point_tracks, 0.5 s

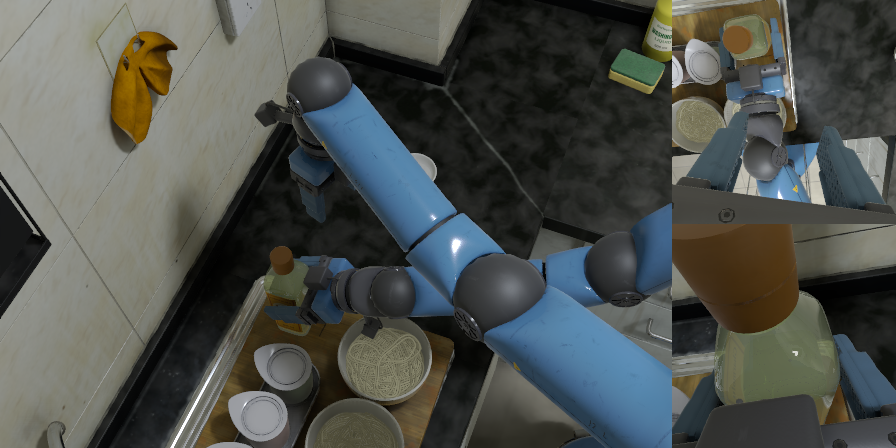R -83 107 1374, -77 3 63, 36 -81 47, 81. L -5 -40 1167, 7 52 85, 65 -67 36, 59. Camera 1358, -7 -52 -85
0: (341.0, 289.7, 1.298)
1: (272.3, 314.4, 1.351)
2: (296.0, 262.4, 1.398)
10: (324.9, 142.0, 1.065)
11: (349.7, 175.8, 1.181)
12: (312.7, 212.8, 1.152)

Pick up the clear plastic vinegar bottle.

0: (341.1, 289.9, 1.299)
1: (275.5, 307.8, 1.357)
2: (293.2, 268.8, 1.392)
10: (325.0, 142.0, 1.065)
11: (349.8, 175.8, 1.181)
12: (312.7, 212.8, 1.152)
